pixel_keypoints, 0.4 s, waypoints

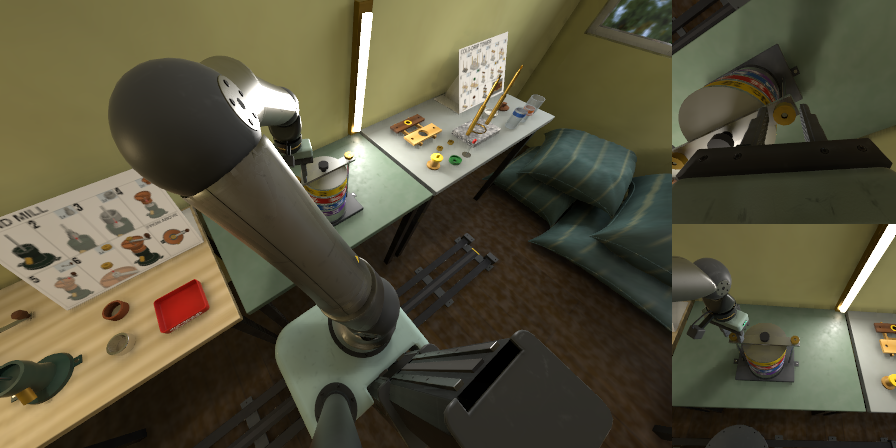R -121 -135 679, 0 55 84, -97 19 -13, 41. Camera 730, 0 -54 -84

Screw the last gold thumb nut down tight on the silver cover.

R453384501465425512454441490
